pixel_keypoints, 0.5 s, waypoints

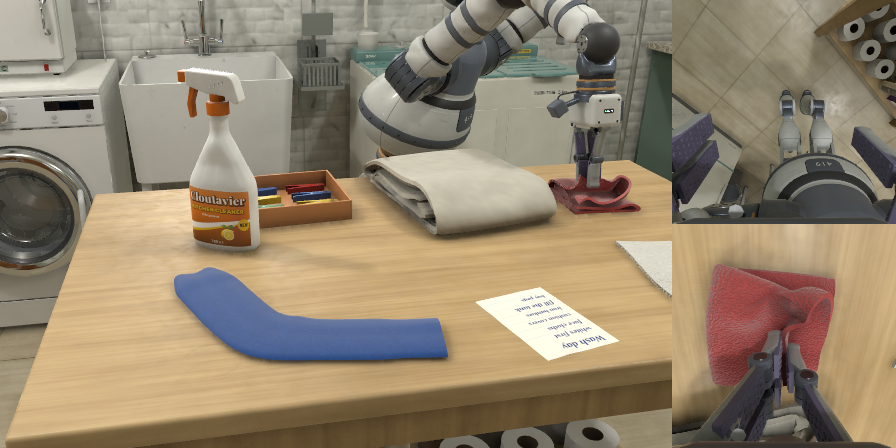R 450 -81 1224, 3 97 24, 22 23 -95, 3. L 554 -434 1644, 0 92 38, -56 32 -76, 120. Camera 1296, 0 -92 -39

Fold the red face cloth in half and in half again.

R755333485748436483752438487 L737149500
